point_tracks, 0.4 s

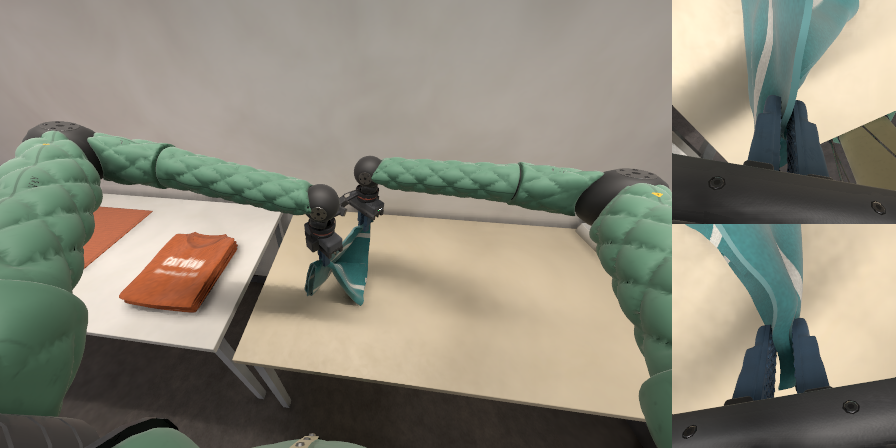R 95 7 775, 0 75 67, -64 -51 57, 14. L -34 106 661, 1 74 67, 63 51 -58, 7. Base. Camera 747, 0 -75 -66
0: (365.6, 196.4, 0.695)
1: (366.2, 227.6, 0.765)
2: (359.1, 222.5, 0.785)
10: (321.5, 229.6, 0.581)
11: (326.2, 261.9, 0.653)
12: (320.7, 256.3, 0.669)
base: (0.000, 0.000, 0.000)

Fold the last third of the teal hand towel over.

0: (366.7, 196.9, 0.698)
1: (366.7, 227.5, 0.770)
2: (360.6, 223.7, 0.785)
10: (328.2, 233.2, 0.575)
11: (332.3, 265.4, 0.648)
12: (326.2, 260.2, 0.662)
